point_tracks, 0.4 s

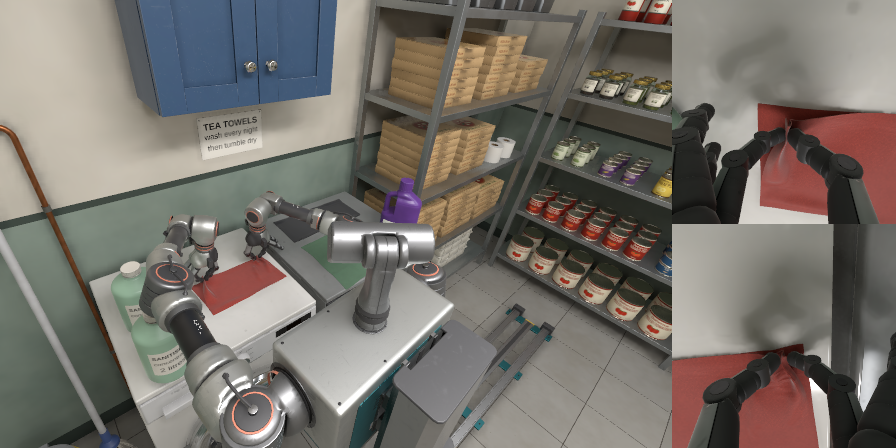R -316 127 1384, -16 74 65, 76 -33 56, 6, tips 0 -13 144, 23 102 129, 0 11 147, -23 102 129. L -473 192 1225, -25 77 58, 74 -23 63, 0, tips 0 12 145, 23 -78 145, 0 -5 148, -23 -77 145. Base. Camera 932, 8 -82 -56
0: (256.5, 233.2, 1.305)
1: (253.3, 256.0, 1.377)
2: (259.1, 253.5, 1.391)
3: (0.000, -0.013, 0.144)
4: (0.023, 0.102, 0.129)
5: (0.000, 0.011, 0.147)
6: (-0.023, 0.102, 0.129)
10: (203.1, 252.6, 1.156)
11: (204.7, 276.1, 1.232)
12: (199.2, 278.0, 1.219)
13: (0.000, 0.012, 0.145)
14: (0.023, -0.078, 0.145)
15: (0.000, -0.005, 0.148)
16: (-0.023, -0.077, 0.145)
base: (0.000, 0.000, 0.000)

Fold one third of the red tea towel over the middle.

0: (254.5, 234.3, 1.302)
1: (253.3, 256.3, 1.378)
2: (257.8, 254.2, 1.388)
3: (0.000, -0.006, 0.145)
5: (0.000, 0.002, 0.146)
10: (203.1, 252.6, 1.156)
11: (204.7, 276.1, 1.232)
12: (199.2, 277.9, 1.219)
13: (0.000, -0.001, 0.139)
15: (0.000, 0.018, 0.135)
